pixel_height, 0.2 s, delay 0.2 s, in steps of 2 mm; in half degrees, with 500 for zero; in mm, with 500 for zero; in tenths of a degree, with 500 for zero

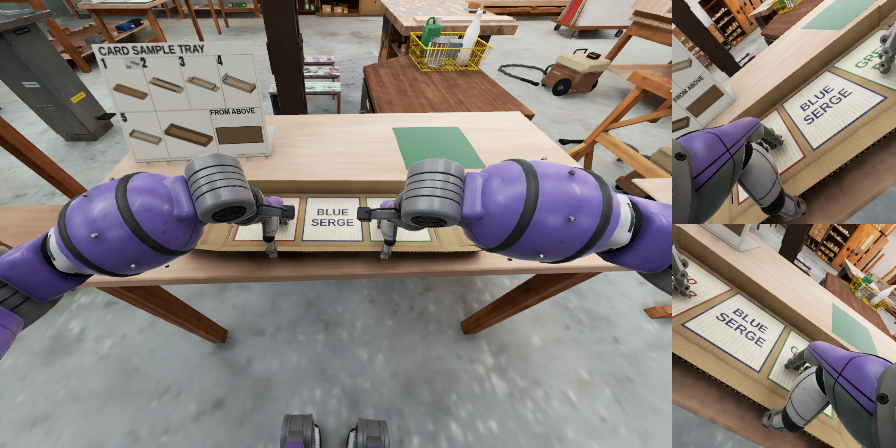R 108 407 270, 0 98 -18, 4 18 98, 81, tips 21 15 125, 22 106 124, 5 116 123, -12 107 122. L -130 407 280, -1 99 -17, -4 -17 -98, 88, tips 17 -5 124, 21 -106 124, 5 -110 125, -12 -107 121. Base. Camera 1274, 0 78 62, 100 0 0

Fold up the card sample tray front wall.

R385244430496500500483t499513500i500500500m500493503r500500500 L277241430495500499480t504473499m501510503r500500500 B500500500
